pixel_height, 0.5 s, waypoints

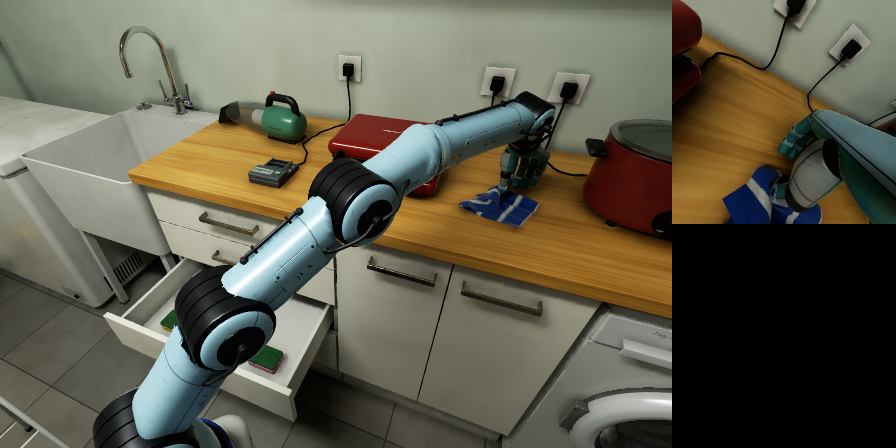R 443 499 784, 0 100 0, 64 0 77, 47, tips 18 23 148, 25 87 149, 5 88 149, -15 88 145, -33 90 130. Camera 1000, -1 62 79, 100 2 0

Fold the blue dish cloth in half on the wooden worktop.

R508179519500500500501t501501500i500502500m500500500r500500500l500500500
